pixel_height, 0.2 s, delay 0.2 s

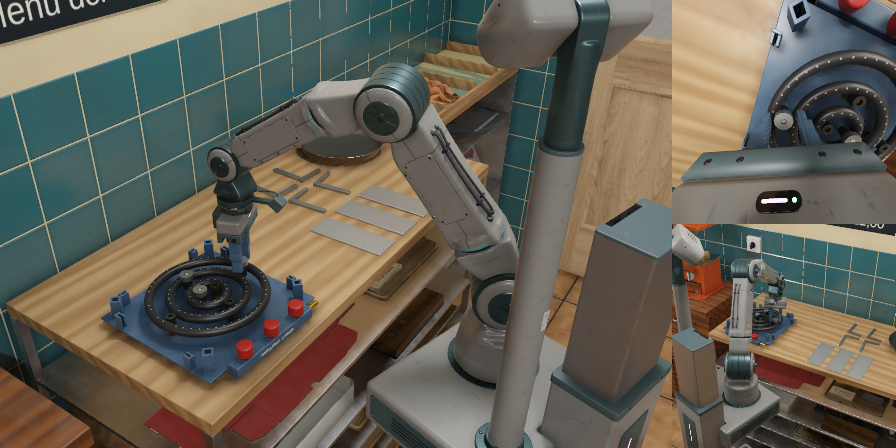R -189 768 1107, 0 100 0, -19 0 -98, 36. Base. Camera 845, 0 53 85, 100 0 0

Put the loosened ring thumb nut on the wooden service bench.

R240259077500517500485
